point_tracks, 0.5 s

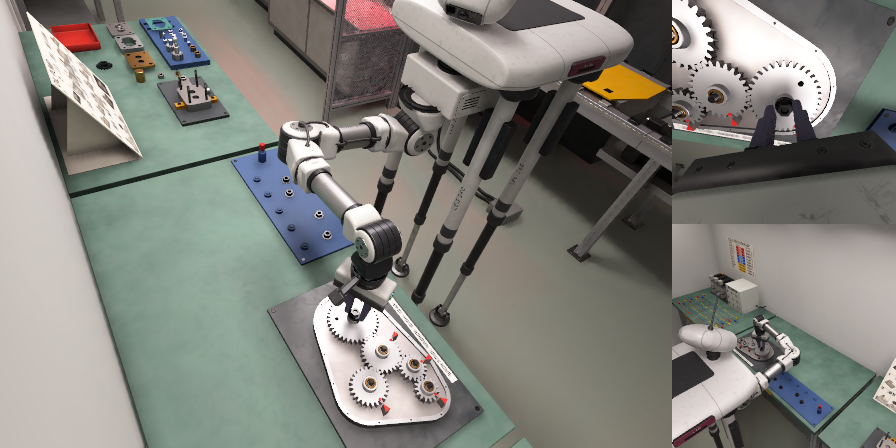R 43 181 896, -13 68 72, -85 -46 27, 24. Base. Camera 832, 13 -68 -72
0: (365.9, 275.7, 0.810)
1: (364.4, 315.0, 0.890)
2: (346.3, 304.2, 0.902)
base: (0.000, 0.000, 0.000)

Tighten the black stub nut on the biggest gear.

0: (366.0, 275.4, 0.810)
1: (359.9, 310.9, 0.895)
2: (350.7, 307.8, 0.898)
